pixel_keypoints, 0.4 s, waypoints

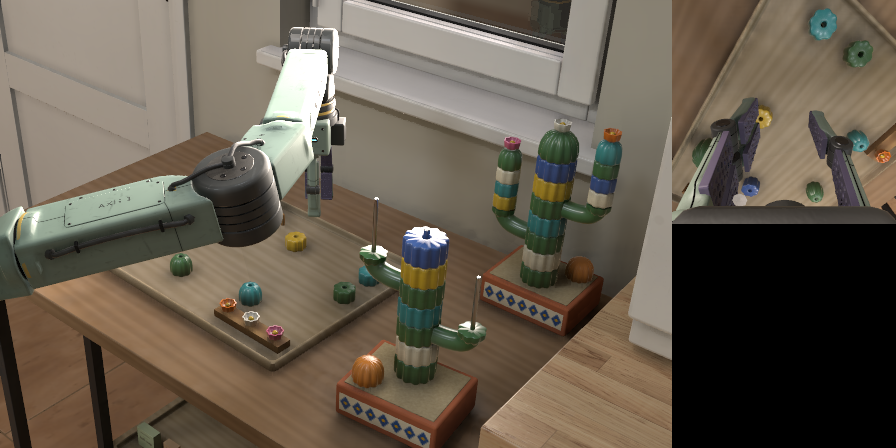R -31 -43 1528, 1 87 49, -11 49 -86, 49. Base. Camera 860, 3 -86 -50

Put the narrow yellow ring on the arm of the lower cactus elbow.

R459382539461464537456494539
